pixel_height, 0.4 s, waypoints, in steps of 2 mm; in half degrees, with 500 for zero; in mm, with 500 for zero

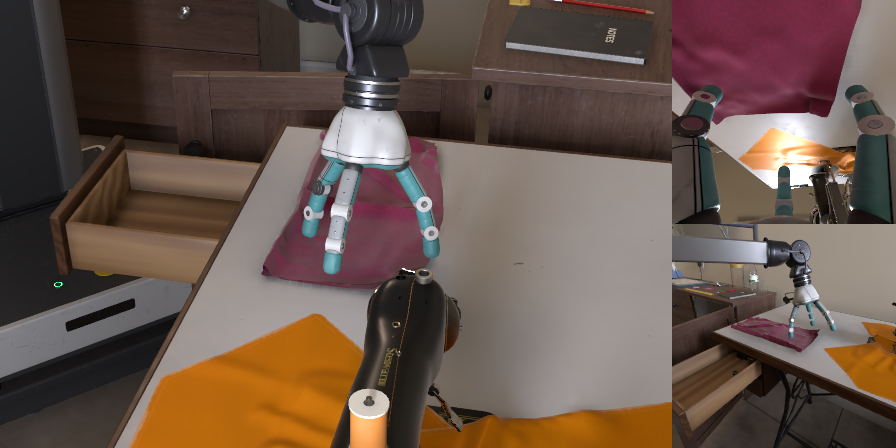R 22 647 962, -8 94 -33, 64 -20 -74, 142, tips 0 -82 147, 70 41 147, -71 41 147. Camera 1458, 0 54 84, 100 0 0

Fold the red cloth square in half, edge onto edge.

R357254398t500500500i500500500m500500500
